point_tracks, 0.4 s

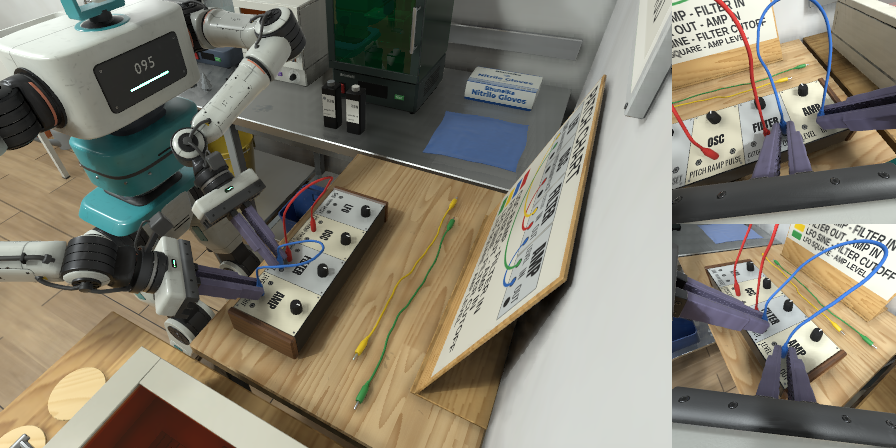R -147 115 725, 75 24 62, 36 63 -69, 10. L -113 64 769, 61 79 6, -65 54 -53, 10. Base. Camera 657, -4 -72 -69
0: (186.7, 276.7, 0.651)
1: (250.6, 281.5, 0.735)
2: (254.3, 294.0, 0.715)
10: (235.5, 206.3, 0.762)
11: (269.1, 261.7, 0.761)
12: (280.7, 252.4, 0.777)
base: (0.000, 0.000, 0.000)

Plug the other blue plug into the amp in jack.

0: (186.5, 277.0, 0.651)
1: (250.8, 284.0, 0.732)
2: (253.3, 292.4, 0.718)
10: (235.9, 209.6, 0.767)
11: (271.2, 263.0, 0.770)
12: (278.9, 256.8, 0.781)
